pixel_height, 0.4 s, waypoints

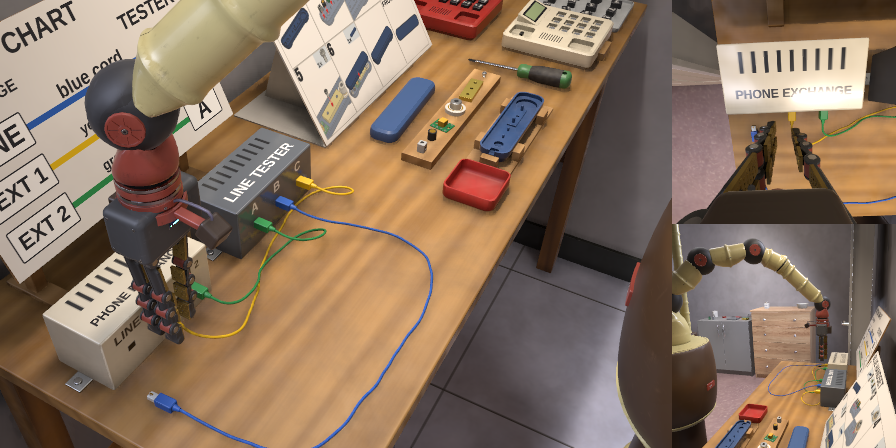R -181 632 569, 0 100 0, 50 0 87, 24. Camera 716, 0 66 75, 100 -1 0

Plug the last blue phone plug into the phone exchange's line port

R165364075500496500500
